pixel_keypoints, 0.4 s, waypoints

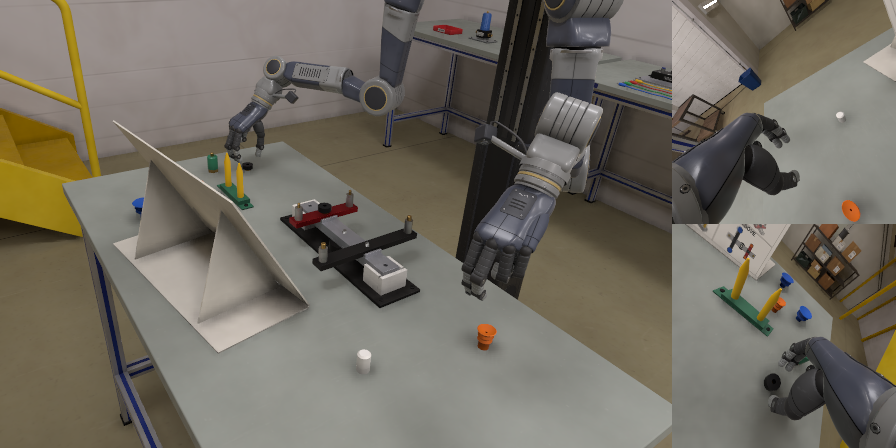R -240 -189 1494, -4 87 50, -78 28 -56, 47, tips 15 16 124, 23 77 125, 6 78 126, -10 40 66, -22 39 60. L 212 78 768, -5 87 50, 68 -34 65, 44, tips 15 -17 124, 23 -76 126, 6 -76 125, -10 -40 66, -21 -39 59. Base. Camera 635, 5 -87 -50

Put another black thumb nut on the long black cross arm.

R410347510423404511400414508t500500501i500500500m500500500r500500500l501500499 L666469499661567501637597498t500499500i500500500m500499500r500500500l500500499 B499500500
